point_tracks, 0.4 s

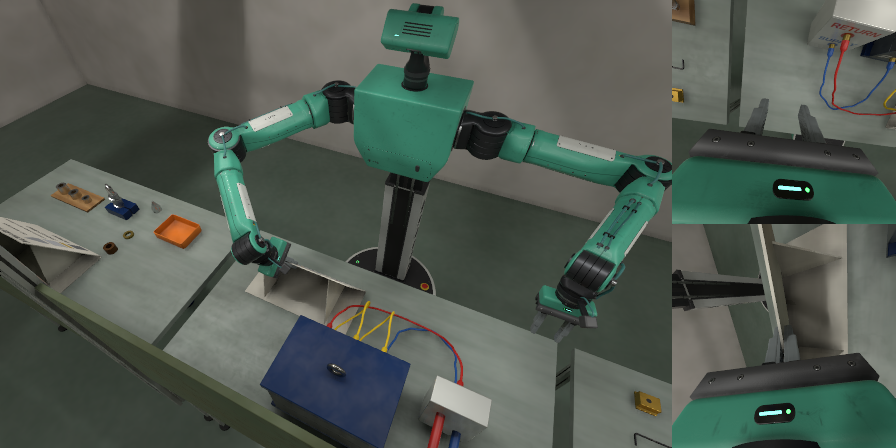R -138 128 1096, 47 30 83, -36 92 -13, 3. L 528 271 859, -10 82 57, -90 -31 29, 45. Base. Camera 1138, -2 -67 -74
0: (268.5, 254.6, 0.996)
1: (293.3, 259.7, 1.098)
2: (290.7, 266.3, 1.095)
10: (568.7, 298.0, 0.791)
11: (531.5, 326.0, 0.868)
12: (559.5, 336.4, 0.849)
base: (0.000, 0.000, 0.000)

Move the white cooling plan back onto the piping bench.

0: (268.3, 254.9, 0.997)
1: (295.4, 254.0, 1.101)
2: (288.0, 272.4, 1.093)
10: (568.7, 298.0, 0.791)
11: (531.6, 325.9, 0.868)
12: (559.5, 336.4, 0.849)
